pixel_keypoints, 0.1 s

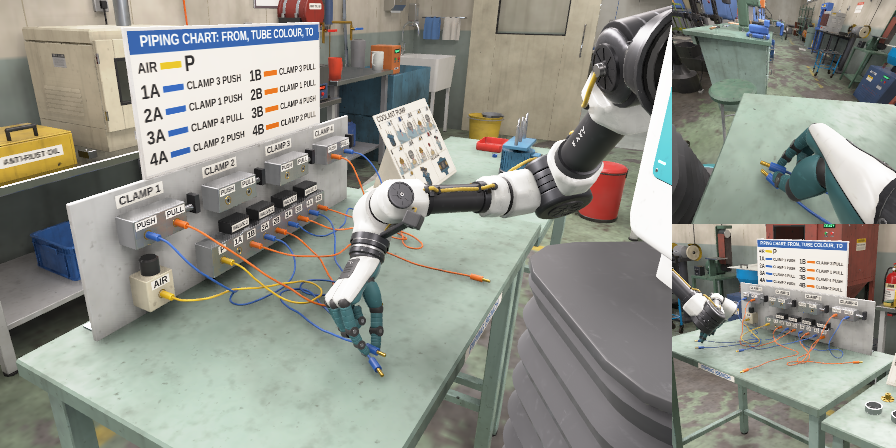R 51 189 811, 28 96 0, -79 23 -57, 1, tips 15 35 124, 16 57 126, 7 45 63, -10 43 55, -22 42 51. Base. Camera 528, 1 -92 -38

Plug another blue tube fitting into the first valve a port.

R504555496527664489518669494t501513496i502487495m500500500r500499500l500500500 B500500500
